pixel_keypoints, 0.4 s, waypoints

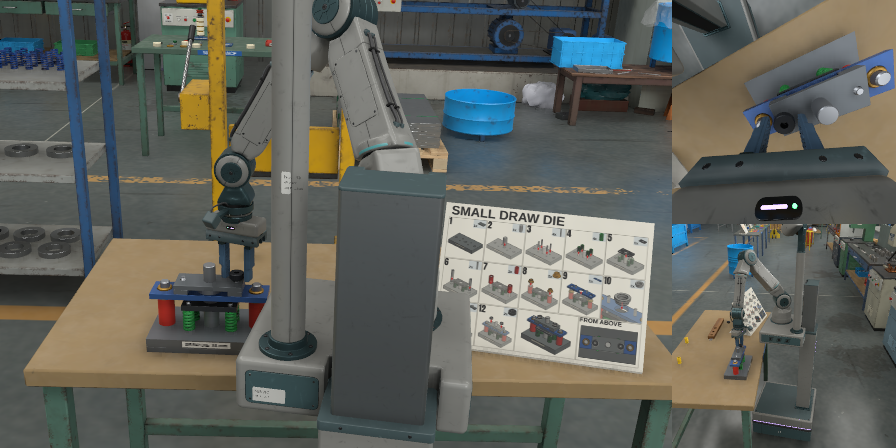R -199 98 1523, -3 93 37, -94 -15 30, 39. Base. Camera 809, 3 -93 -37

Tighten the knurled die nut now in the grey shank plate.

R400490500414567516388577484 B500500500
